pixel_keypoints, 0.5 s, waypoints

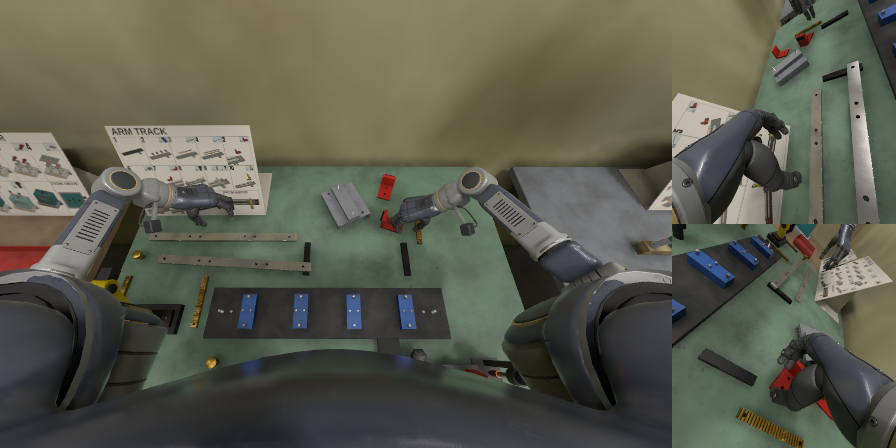R 220 14 742, 0 47 88, -100 -2 2, 36, tips 15 21 124, 24 72 125, 6 72 125, -10 40 66, -21 39 60. L -351 -19 703, 0 47 89, -87 44 -23, 62, tips 15 -8 124, 24 -85 125, 7 -85 125, -10 -40 66, -21 -39 59. Base. Head 0 62. Camera 746, 0 -47 -88

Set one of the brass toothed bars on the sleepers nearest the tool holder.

R598456566593487557579487557t500500500i500500500m500501500r500500501l500500499 L359454501366499499396479502t500500500i500500500m500500500r500500500l500500500 B500500500 E500500
